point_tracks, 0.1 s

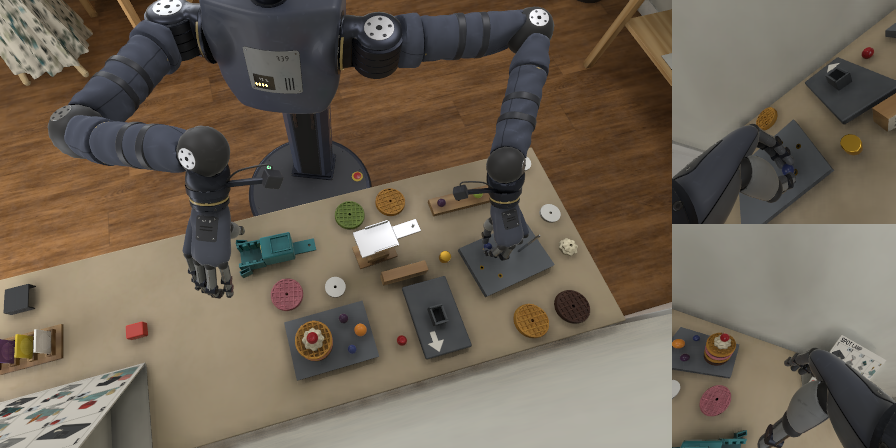R -187 66 702, 2 38 93, -13 92 -37, 96, tips 15 -12 123, 21 106 124, 4 106 125, -13 107 122, -28 104 102. L 364 50 924, 2 38 93, -30 -88 36, 10, tips 15 -35 124, 24 -58 125, 6 -61 125, -10 -43 56, -22 -42 51. Camera 932, -2 -38 -92
0: (211.4, 236.6, 0.591)
1: (239.1, 230.0, 0.724)
2: (224.6, 290.9, 0.680)
3: (0.015, -0.012, 0.123)
4: (0.021, 0.106, 0.124)
5: (0.004, 0.106, 0.125)
6: (-0.013, 0.107, 0.122)
7: (-0.028, 0.104, 0.102)
10: (507.4, 225.4, 0.813)
11: (484.7, 238.5, 0.929)
12: (490.2, 249.7, 0.918)
13: (0.015, -0.035, 0.124)
14: (0.024, -0.058, 0.125)
15: (0.006, -0.061, 0.125)
16: (-0.010, -0.043, 0.056)
17: (-0.022, -0.042, 0.051)

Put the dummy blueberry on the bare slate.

0: (211.4, 236.7, 0.591)
1: (239.1, 230.0, 0.724)
2: (224.6, 291.0, 0.680)
10: (507.3, 226.2, 0.814)
11: (485.5, 241.1, 0.929)
12: (489.3, 248.6, 0.922)
13: (0.015, -0.046, 0.121)
14: (0.023, -0.054, 0.124)
15: (0.006, -0.054, 0.123)
16: (-0.011, -0.043, 0.056)
17: (-0.021, -0.041, 0.051)
